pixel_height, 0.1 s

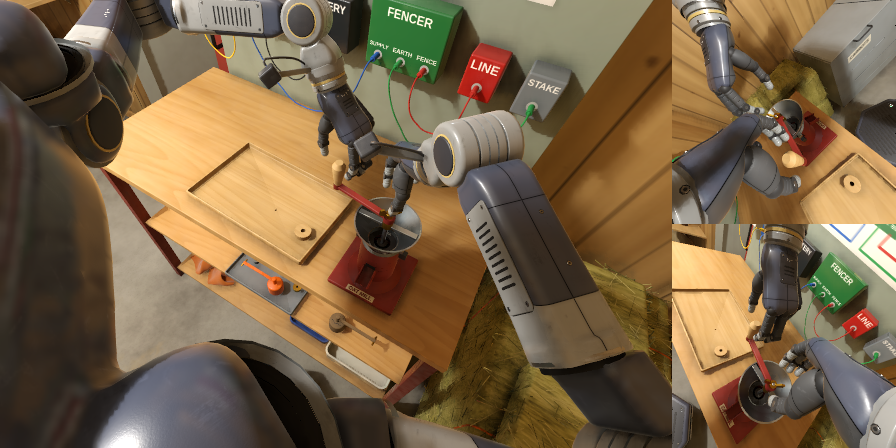R 116 422 372, -10 99 1, 2 0 100, 45, tips 15 17 125, 21 77 125, 4 77 125, -12 77 122, -27 79 110. L 25 440 469, -7 99 8, -73 -10 68, 55, tips 15 -11 124, 24 -82 125, 6 -81 125, -10 -40 66, -22 -39 60. Base. Camera 732, 4 81 59, 100 -5 0

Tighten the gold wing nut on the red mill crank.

R396210322500500500500t500500500m500500499r500500500l500500500 L327148319500500500499t501500500i500501500m500500500r500500500l500500500 B500500500
